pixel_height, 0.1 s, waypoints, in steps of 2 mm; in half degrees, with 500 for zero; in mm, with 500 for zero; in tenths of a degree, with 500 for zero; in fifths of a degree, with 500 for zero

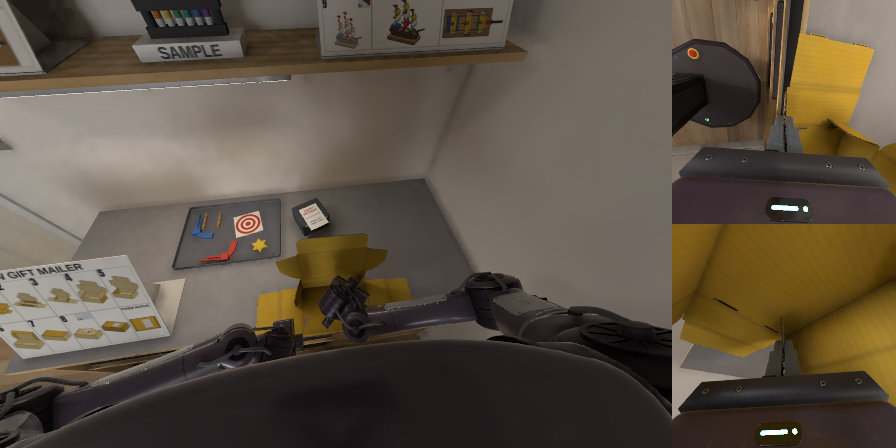R 70 730 259, 34 82 45, -83 4 55, 2. L -131 730 105, -3 97 24, -15 -24 96, 2. Base. Head -9 54. Camera 1587, 0 81 58, 100 0 0

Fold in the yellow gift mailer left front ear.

R360287428502475501498 L290339427499501501498 B500500500 E499499
